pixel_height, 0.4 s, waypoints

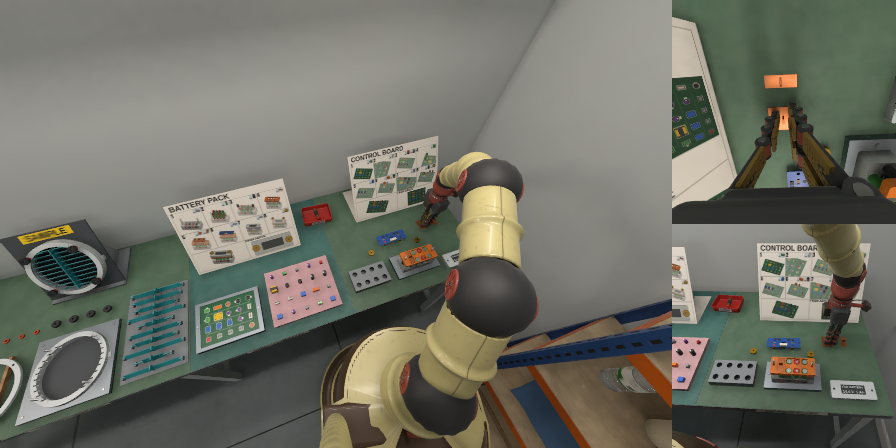R 402 915 623, 0 100 0, 32 0 -95, 13. Base. Camera 938, 0 83 55, 100 0 0

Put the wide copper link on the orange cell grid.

R424220024500500500487 B500500500
